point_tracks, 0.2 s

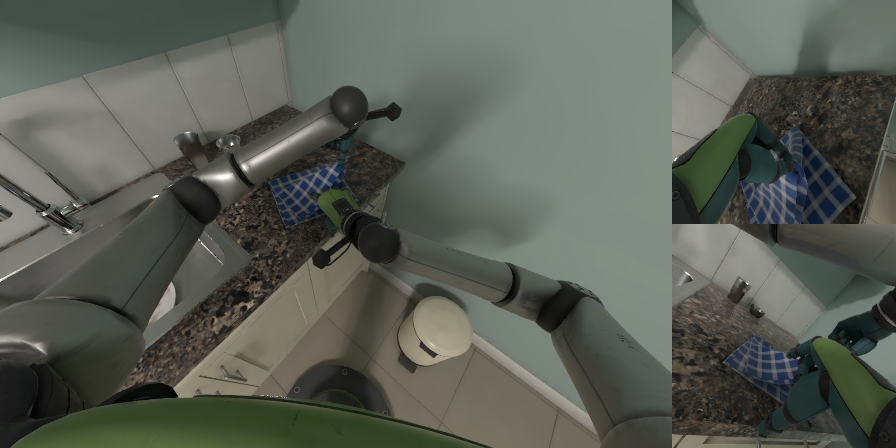R -35 -25 600, -27 16 95, -44 -90 2, 67, tips 15 -9 124, 15 103 124, 6 44 74, -10 40 66, -22 39 60. L 13 -181 653, -1 59 80, 22 79 -58, 0, tips 13 -39 126, 17 -51 126, 7 -45 63, -10 -43 56, -22 -42 51. Camera 533, 0 -60 -80
0: (333.5, 202.0, 0.486)
1: (328.8, 228.8, 0.599)
2: (313.7, 197.9, 0.601)
3: (0.015, -0.009, 0.124)
4: (0.015, 0.103, 0.124)
5: (0.006, 0.044, 0.074)
6: (-0.010, 0.040, 0.066)
7: (-0.022, 0.039, 0.060)
10: (341.0, 116.0, 0.557)
11: (340.5, 159.9, 0.648)
12: (338.9, 155.4, 0.659)
13: (0.013, -0.039, 0.126)
14: (0.017, -0.051, 0.126)
15: (0.007, -0.045, 0.063)
16: (-0.010, -0.043, 0.056)
17: (-0.022, -0.042, 0.051)

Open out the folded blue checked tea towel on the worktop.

0: (333.5, 201.8, 0.486)
1: (329.1, 229.2, 0.600)
2: (313.5, 197.3, 0.602)
3: (0.015, -0.012, 0.123)
4: (0.016, 0.106, 0.124)
6: (-0.010, 0.040, 0.067)
10: (341.0, 116.0, 0.557)
11: (340.5, 159.9, 0.648)
12: (338.9, 155.3, 0.659)
13: (0.017, -0.063, 0.116)
14: (0.020, -0.031, 0.117)
17: (-0.021, -0.042, 0.051)
